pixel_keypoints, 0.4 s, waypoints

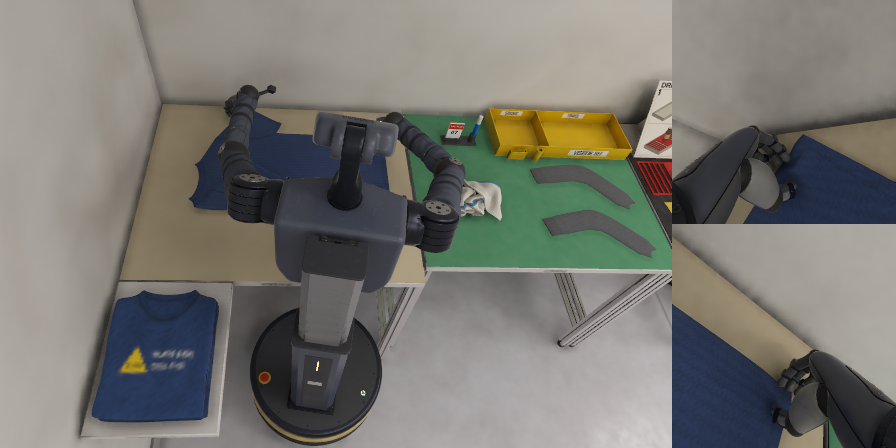R 164 -326 1848, -9 55 83, -3 -83 55, 26, tips 14 27 123, 21 67 124, 4 69 125, -13 67 122, -28 69 109. L -364 -415 1854, -9 56 83, 55 72 -42, 26, tips 15 -29 123, 21 -69 125, 4 -71 124, -13 -69 122, -28 -71 109. Base. Camera 1338, 9 -56 -82

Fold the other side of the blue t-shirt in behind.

R546341503542379505541372500t502514497i500494499m500495499r500496500l500496500 L404306502408344504404338500t501489498i500507499m500505499r500505500l501505500 B500500500
